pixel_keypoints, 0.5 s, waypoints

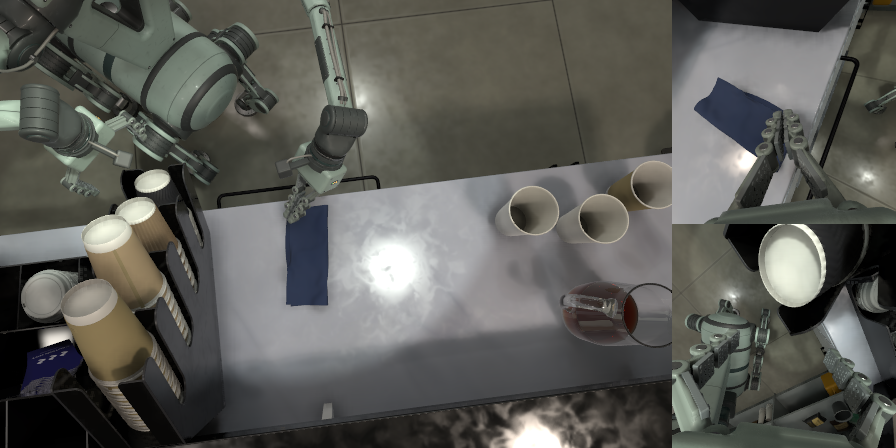R -392 -110 921, 0 15 99, -61 78 -12, 116. L -84 -22 1010, -40 59 70, -65 -72 25, 1. Camera 1786, 0 -15 -99

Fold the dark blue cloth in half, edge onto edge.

R250377500 L479421500454478499459485501
